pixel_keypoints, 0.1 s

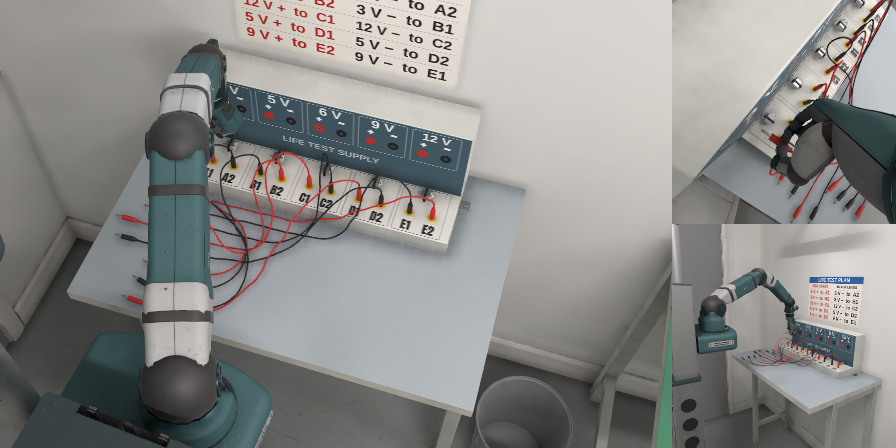R -266 -204 1783, -57 19 80, 74 54 40, 0, tips 18 36 106, 19 56 108, 6 45 63. Base. Camera 1517, 0 -55 -83

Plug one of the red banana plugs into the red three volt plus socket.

R399327500368349500376357500t501505498i501494496m500499500 B500500500
